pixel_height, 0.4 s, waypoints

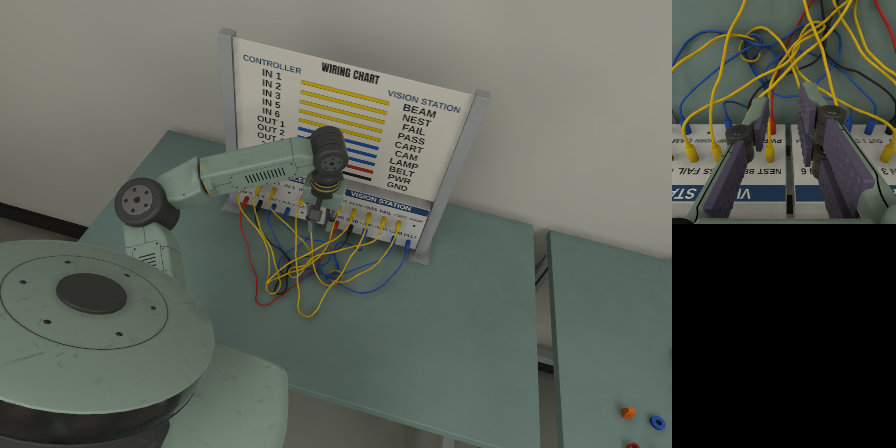R 63 843 740, 3 99 12, -97 0 25, 25. Base. Camera 1041, 9 75 66, 99 -12 0

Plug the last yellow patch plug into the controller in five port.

done
